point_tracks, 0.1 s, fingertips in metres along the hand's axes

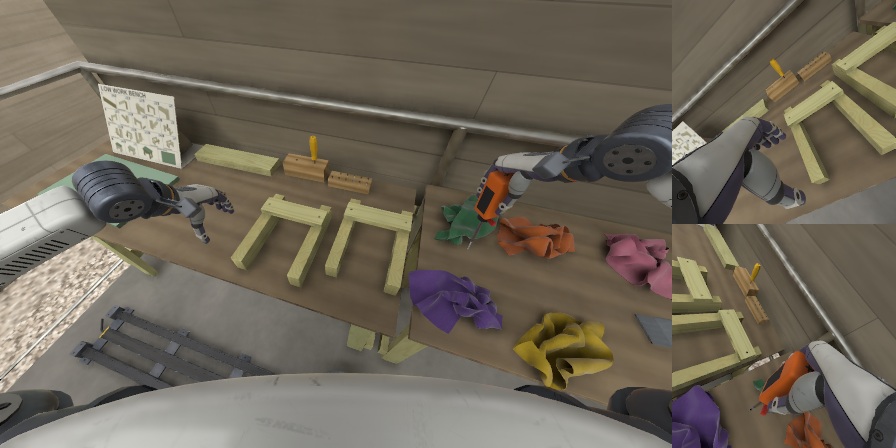R 339 -54 490, 0 62 79, -26 -76 60, 37, tips 13 17 128, 21 71 129, 2 69 125, -10 42 58, -22 41 53. L -291 -3 552, 0 62 78, -26 76 -60, 82, tips 15 2 125, 21 -95 126, 4 -95 126, -12 -95 122, -28 -94 107. Base. Head 0 52. Camera 683, 0 -61 -79
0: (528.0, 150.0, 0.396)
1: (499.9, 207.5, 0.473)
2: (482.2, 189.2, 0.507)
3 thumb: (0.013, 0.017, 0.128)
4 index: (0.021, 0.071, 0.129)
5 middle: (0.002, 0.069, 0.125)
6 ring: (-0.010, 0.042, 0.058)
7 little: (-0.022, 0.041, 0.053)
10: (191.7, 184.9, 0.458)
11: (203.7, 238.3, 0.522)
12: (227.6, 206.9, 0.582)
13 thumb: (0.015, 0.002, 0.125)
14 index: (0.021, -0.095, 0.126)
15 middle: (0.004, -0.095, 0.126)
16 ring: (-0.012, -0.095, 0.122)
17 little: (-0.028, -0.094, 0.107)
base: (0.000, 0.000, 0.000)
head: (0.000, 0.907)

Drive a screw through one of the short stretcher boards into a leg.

0: (530.8, 150.2, 0.394)
1: (499.5, 205.2, 0.476)
2: (486.4, 191.7, 0.501)
3 thumb: (0.014, 0.038, 0.125)
4 index: (0.021, 0.063, 0.128)
5 middle: (0.004, 0.053, 0.118)
10: (192.4, 184.9, 0.455)
11: (204.3, 238.4, 0.519)
12: (228.2, 206.9, 0.580)
16 ring: (-0.012, -0.096, 0.122)
17 little: (-0.028, -0.096, 0.106)
head: (-0.003, 0.907)
